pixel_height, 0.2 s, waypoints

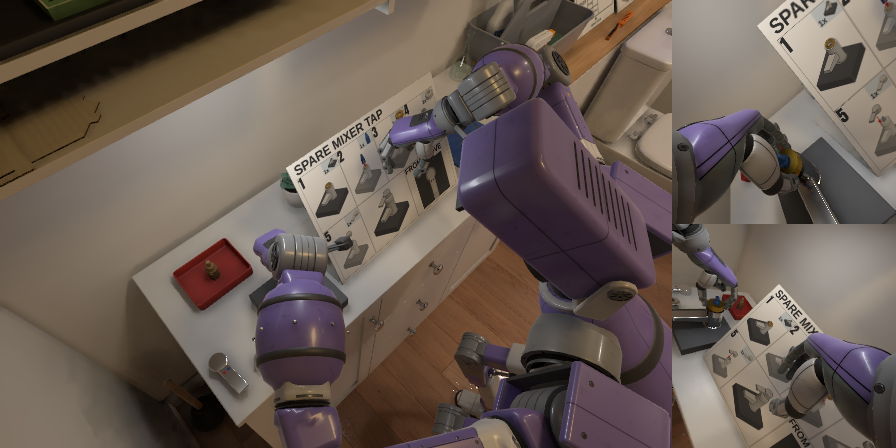R 126 609 561, 0 100 0, -95 0 32, 38, tips 15 20 125, 24 73 125, 6 73 126, -10 41 66. L -109 703 389, 0 100 -1, 58 -1 -82, 36, tips 16 -21 124, 24 -71 125, 6 -72 125, -10 -42 56. Camera 825, -1 82 57, 100 2 0

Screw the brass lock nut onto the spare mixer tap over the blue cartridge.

R403167215500500500499t500500499r500500500 L284268120501552500485t499488498i499507499m500503499r500499499
